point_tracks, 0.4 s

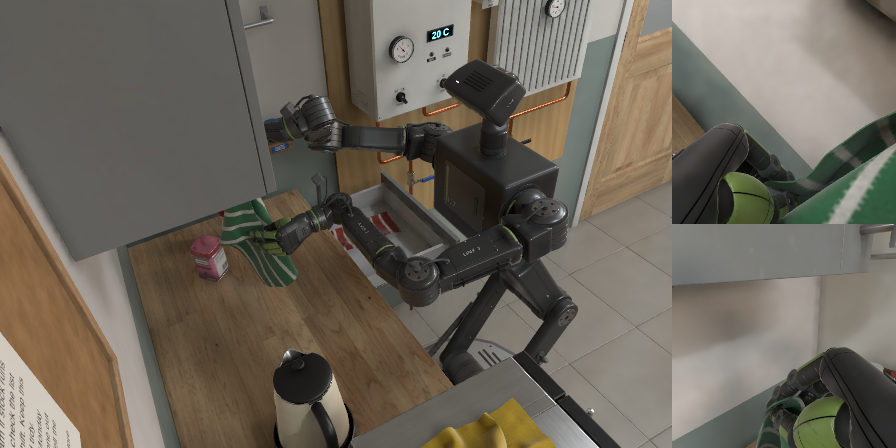R -227 -135 1210, -51 85 15, -80 -53 28, 0, tips 18 51 120, 25 58 126, 4 49 123, -13 49 122, -28 51 109. L -200 25 1294, -94 8 32, 21 -58 79, 0, tips 14 -43 124, 22 -51 126, 2 -47 125, -13 -47 121, -28 -49 109. Base. Camera 2002, -9 -78 -62
0: (262.3, 119.0, 1.192)
1: (240.2, 166.7, 1.207)
2: (233.7, 162.4, 1.212)
3: (0.018, 0.051, 0.120)
4: (0.025, 0.058, 0.126)
5: (0.004, 0.049, 0.123)
6: (-0.013, 0.049, 0.122)
7: (-0.028, 0.051, 0.109)
10: (299.0, 229.4, 1.256)
11: (255.6, 230.9, 1.302)
12: (252.9, 235.7, 1.286)
13: (0.014, -0.043, 0.124)
14: (0.022, -0.051, 0.126)
15: (0.002, -0.047, 0.125)
16: (-0.013, -0.047, 0.121)
17: (-0.028, -0.049, 0.109)
base: (0.000, 0.000, 0.000)

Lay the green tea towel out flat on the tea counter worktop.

0: (258.0, 122.7, 1.192)
1: (236.7, 170.8, 1.206)
2: (229.7, 166.6, 1.209)
3: (0.019, 0.071, 0.108)
4: (0.019, 0.036, 0.117)
5: (0.004, 0.047, 0.120)
7: (-0.028, 0.052, 0.109)
10: (297.1, 233.0, 1.233)
11: (253.8, 237.2, 1.282)
12: (250.8, 241.5, 1.265)
13: (0.020, -0.077, 0.105)
14: (0.019, -0.029, 0.116)
15: (0.005, -0.038, 0.120)
16: (-0.013, -0.047, 0.122)
17: (-0.027, -0.050, 0.109)
